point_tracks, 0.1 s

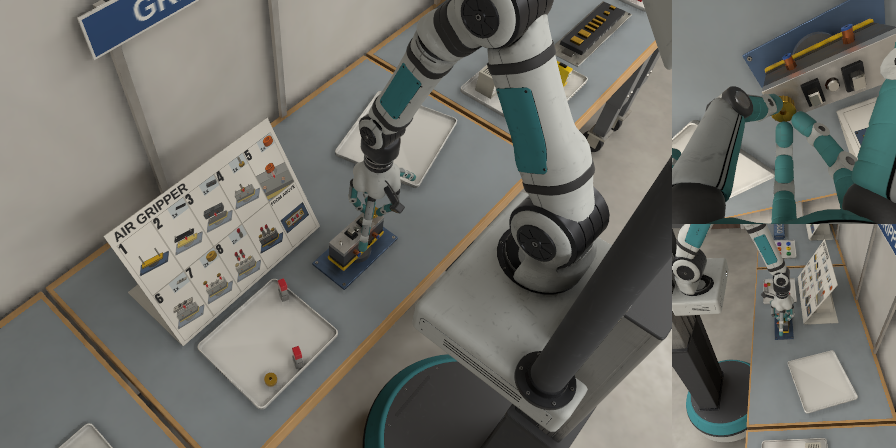R 83 -37 1374, -2 58 81, -85 -43 29, 16, tips 0 -16 146, 112 -37 129, 9 13 147, -9 14 147, -112 -36 129. Base. Camera 1217, 1 -58 -81
0: (376.2, 171.1, 1.276)
1: (379.5, 209.9, 1.368)
2: (365.3, 203.0, 1.379)
3: (0.000, -0.016, 0.146)
4: (0.112, -0.037, 0.129)
5: (0.009, 0.013, 0.147)
6: (-0.009, 0.014, 0.147)
7: (-0.112, -0.036, 0.129)
base: (0.000, 0.000, 0.000)

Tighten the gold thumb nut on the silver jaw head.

0: (375.9, 171.4, 1.276)
1: (380.3, 207.4, 1.373)
2: (364.2, 206.2, 1.374)
3: (0.000, -0.016, 0.147)
4: (0.112, -0.036, 0.130)
5: (0.009, 0.013, 0.146)
6: (-0.009, 0.013, 0.147)
7: (-0.113, -0.036, 0.129)
